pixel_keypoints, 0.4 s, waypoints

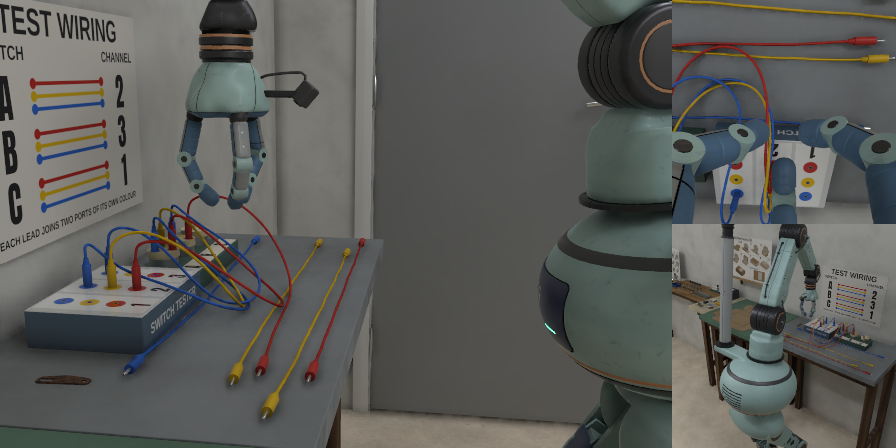R -123 -35 801, -1 98 21, -56 17 -81, 24, tips 0 -20 146, 18 10 146, -17 10 146. Base. Camera 308, 0 -98 -22

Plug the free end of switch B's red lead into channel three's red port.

R416403416435567406401575423t500500500i500500500m499500500 B500500500
